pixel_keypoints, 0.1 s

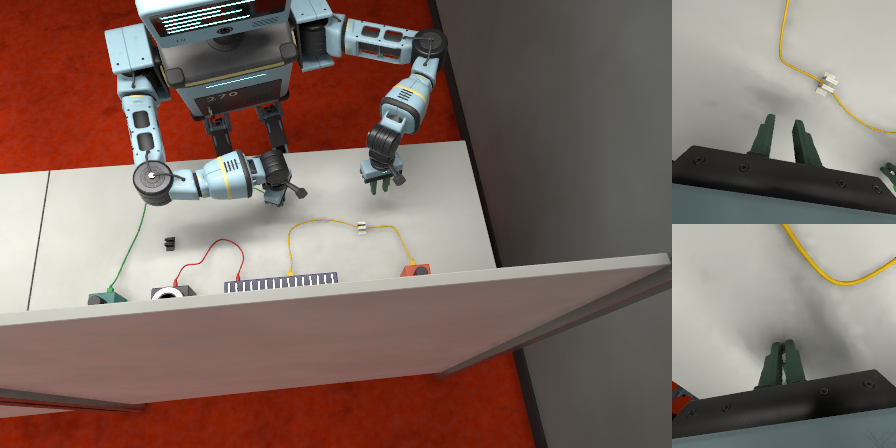R -173 -74 1475, -2 40 92, -29 87 -39, 7. L 129 -106 1406, 2 54 84, -95 26 -15, 26. Base. Camera 1341, 3 -40 -92

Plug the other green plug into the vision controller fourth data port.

R440433489445457488443464491 L535408498524452495538446498 B500500500
